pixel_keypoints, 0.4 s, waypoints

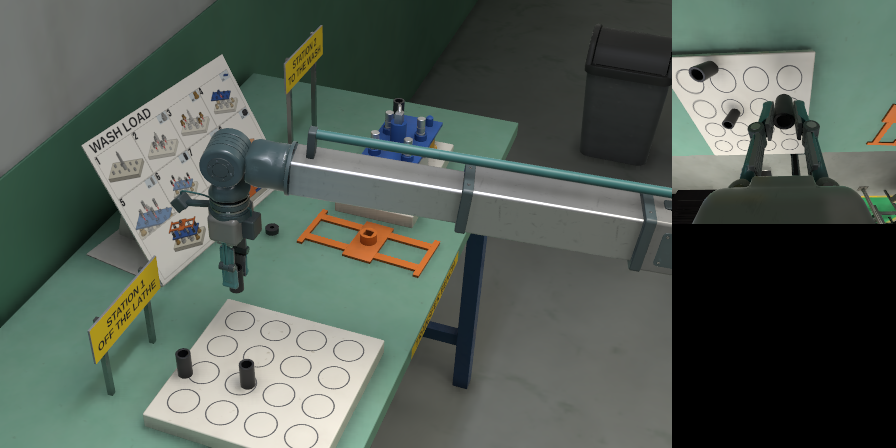R -168 82 1613, 0 81 59, 36 -55 75, 24. Base. Camera 1138, 0 -81 -59

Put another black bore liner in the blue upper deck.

R454394560453483564458474552 B500500500
